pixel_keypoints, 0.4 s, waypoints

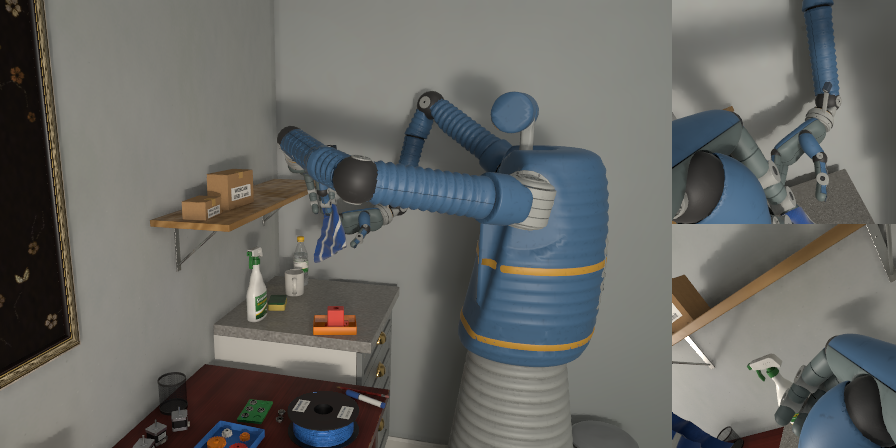R 28 65 2026, -30 62 -73, -94 -7 33, 57, tips 26 33 198, 37 116 200, 7 116 200, -22 116 193. L -24 -57 1811, 23 90 37, -13 41 -91, 0, tips 25 -64 198, 38 -84 201, 7 -81 199, -22 -81 194. Camera 1637, 0 -98 -21

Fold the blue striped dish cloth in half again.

R514498502515527500496524500t500500500i500500500 L483423504491476497494471502t505473490i498519493m501504498r500500500
